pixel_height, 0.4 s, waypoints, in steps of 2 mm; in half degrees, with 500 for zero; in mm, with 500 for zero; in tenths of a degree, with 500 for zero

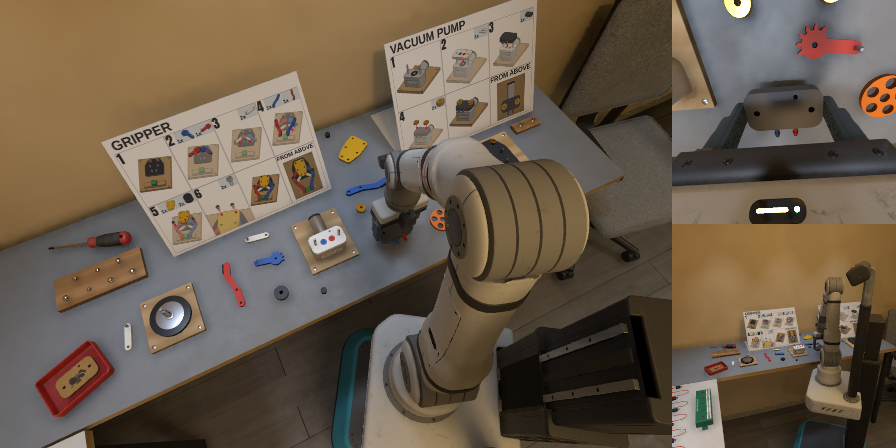R 109 801 413, 0 100 -1, 91 0 42, 81. Base. Camera 1651, -3 88 47, 100 3 0

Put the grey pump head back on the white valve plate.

R382215457500500500491 B500500500
